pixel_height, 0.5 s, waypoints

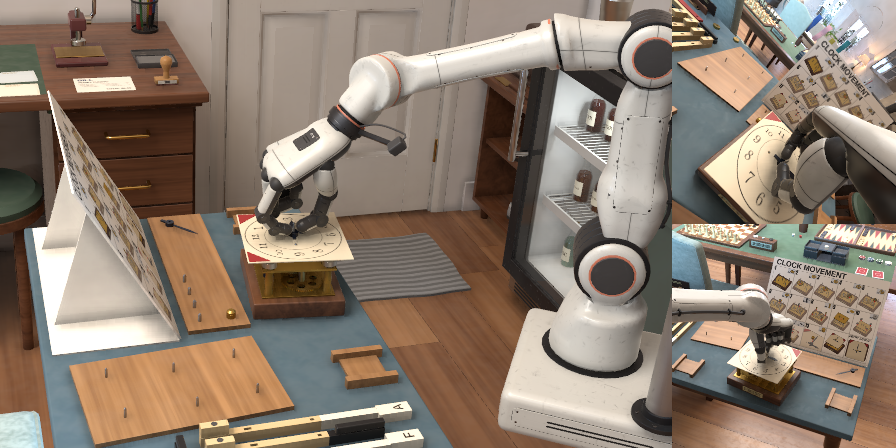R -19 806 1566, -5 99 11, -93 0 -38, 0, tips 24 51 155, 26 81 157, 9 64 89, -14 61 79, -32 59 72. Base. Camera 913, 3 45 89, 100 -7 0

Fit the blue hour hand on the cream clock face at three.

R291233106500494500500t501504498i500495497m500500501r500500501l501500500 B500500500
